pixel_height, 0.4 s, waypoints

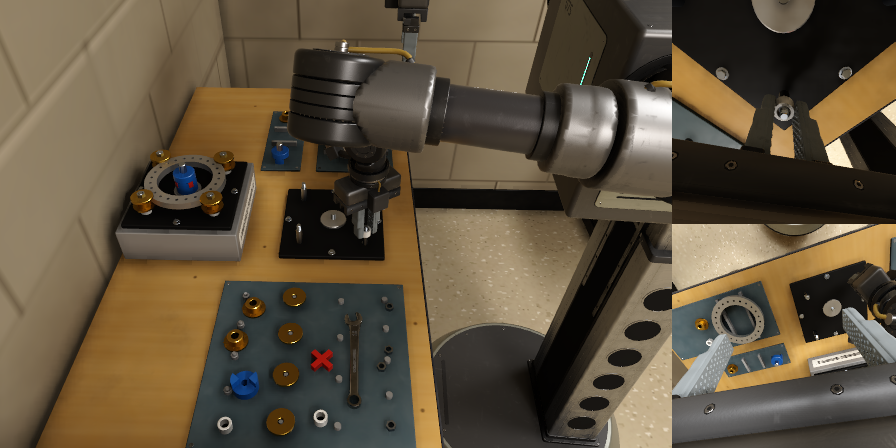R 126 413 890, 0 100 0, -10 0 -100, 110. L 56 684 723, 0 100 0, 87 0 50, 19. Base. Camera 727, 0 68 73, 100 0 0

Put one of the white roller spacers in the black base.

R406050314 L364231034500500500481
